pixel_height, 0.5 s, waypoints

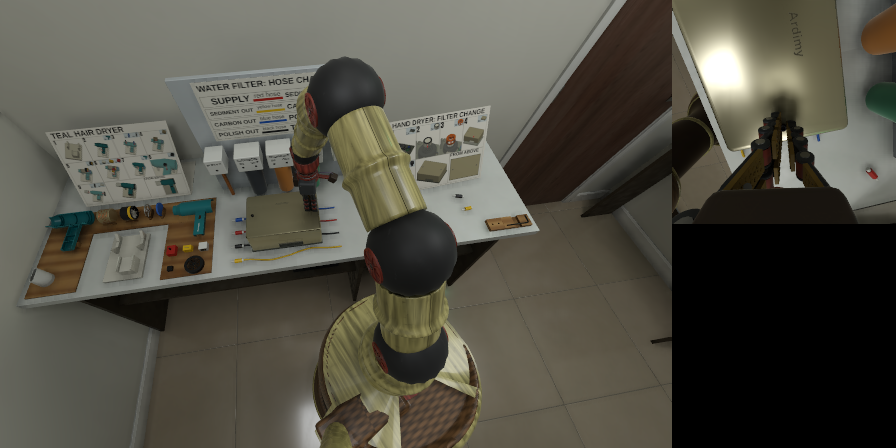R -87 866 594, 0 100 0, 4 0 100, 6. Head -32 59. Camera 993, 0 86 51, 100 0 0

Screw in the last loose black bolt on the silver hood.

R311205129500628500494
